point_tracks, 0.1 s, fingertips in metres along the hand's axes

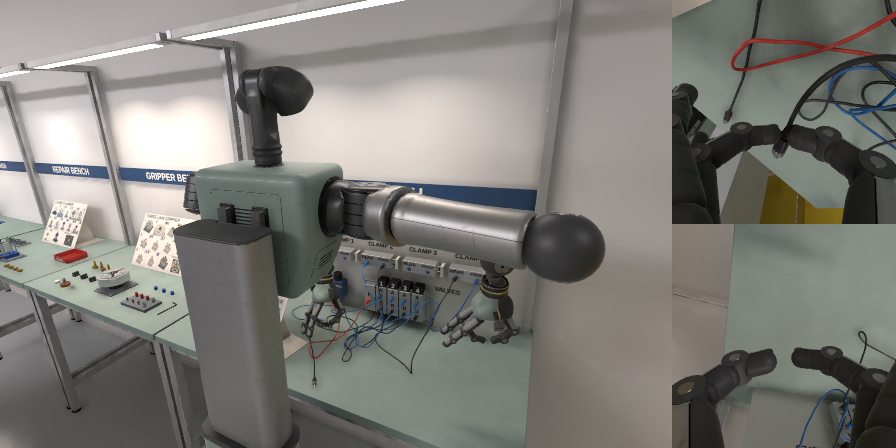R 376 293 900, 6 92 38, -99 0 16, 11, tips 0 -15 128, 23 103 129, 0 14 130, -23 103 129. L -25 340 1209, 9 100 2, 89 -9 45, 4, tips 0 12 128, 23 -78 145, 0 -10 130, -23 -77 145. Base. Camera 793, -5 -95 -31
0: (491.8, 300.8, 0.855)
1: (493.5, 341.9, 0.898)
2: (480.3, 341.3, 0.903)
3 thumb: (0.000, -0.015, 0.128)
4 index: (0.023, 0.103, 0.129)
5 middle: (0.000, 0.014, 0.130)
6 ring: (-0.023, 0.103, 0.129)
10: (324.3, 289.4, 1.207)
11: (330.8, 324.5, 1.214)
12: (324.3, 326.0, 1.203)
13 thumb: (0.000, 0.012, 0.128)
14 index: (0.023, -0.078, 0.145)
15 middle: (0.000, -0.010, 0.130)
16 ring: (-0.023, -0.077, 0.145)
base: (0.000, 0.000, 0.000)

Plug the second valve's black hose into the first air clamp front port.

0: (491.8, 300.8, 0.854)
1: (493.6, 341.9, 0.898)
2: (480.3, 341.3, 0.903)
3 thumb: (0.000, -0.015, 0.129)
6 ring: (-0.023, 0.102, 0.129)
10: (324.2, 283.8, 1.216)
11: (331.4, 318.4, 1.225)
12: (326.5, 320.0, 1.213)
13 thumb: (0.000, 0.007, 0.125)
15 middle: (0.000, -0.001, 0.126)
16 ring: (-0.023, -0.078, 0.145)
